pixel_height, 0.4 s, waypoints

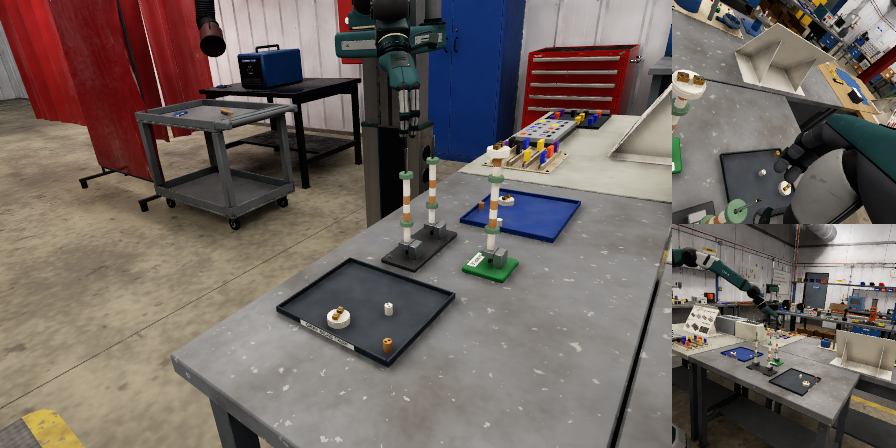R 122 185 826, 0 100 0, -1 0 -100, 39, tips 15 20 124, 21 74 125, 4 74 126. Base. Camera 473, -3 42 91, 100 8 0

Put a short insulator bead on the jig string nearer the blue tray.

R406126288500500500501t500499500i500501500m500501500 B541500500
